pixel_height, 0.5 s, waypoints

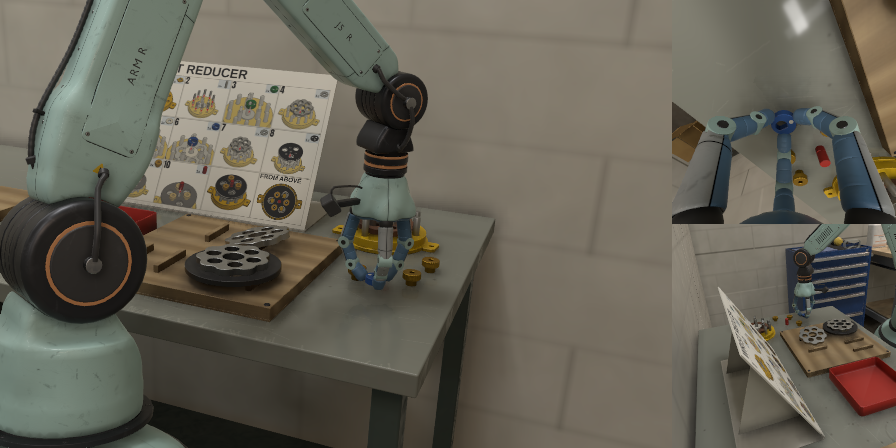R 79 377 944, 0 100 1, -10 -1 99, 25, tips 0 -21 146, 18 10 146, -17 10 146. Base. Camera 409, 2 31 95, 100 -6 0

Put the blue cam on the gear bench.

R374287014499499500485t500507497i491494496m510494495 B499500500
